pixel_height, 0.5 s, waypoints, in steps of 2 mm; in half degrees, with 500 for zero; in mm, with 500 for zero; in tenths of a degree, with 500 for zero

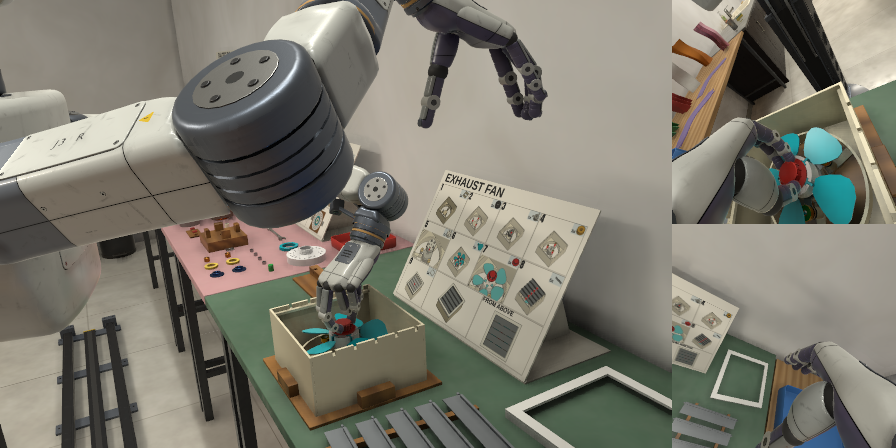R 154 86 677, 0 100 0, 98 0 17, 96, tips 15 -12 123, 21 106 124, 4 106 125, -13 107 122, -28 104 102. L -25 446 894, 1 100 -1, 73 0 68, 20, tips 16 -28 124, 24 -63 125, 6 -64 124, -10 -42 56, -22 -41 51. Base. Camera 1346, -2 29 96, 100 8 0

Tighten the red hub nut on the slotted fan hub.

R474112630500500500500t500500500 L341320450501587500485t500487496i499507498m500505498r500500500l500500500 B500500500
